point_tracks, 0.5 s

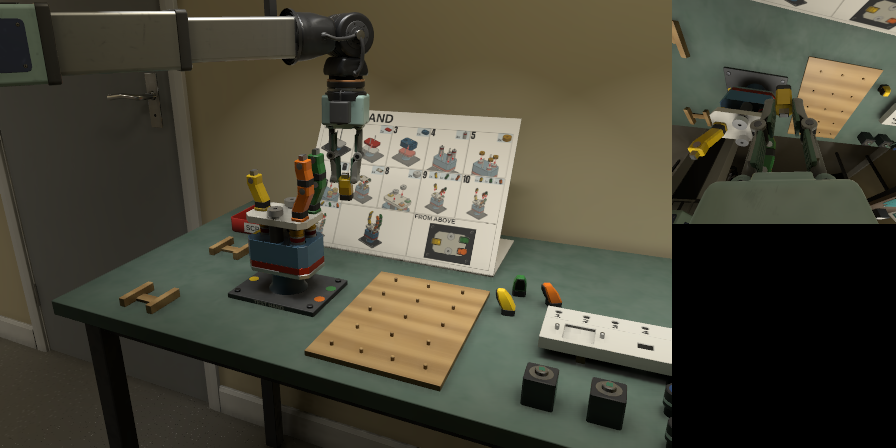R 17 -88 985, 0 96 29, 97 7 -25, 21. Base. Camera 456, -2 -94 -35
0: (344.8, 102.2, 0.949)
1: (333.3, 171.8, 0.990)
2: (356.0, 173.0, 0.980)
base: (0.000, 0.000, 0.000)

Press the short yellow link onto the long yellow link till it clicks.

0: (269.1, 60.1, 0.911)
1: (275.2, 135.4, 0.939)
2: (285.0, 133.3, 0.951)
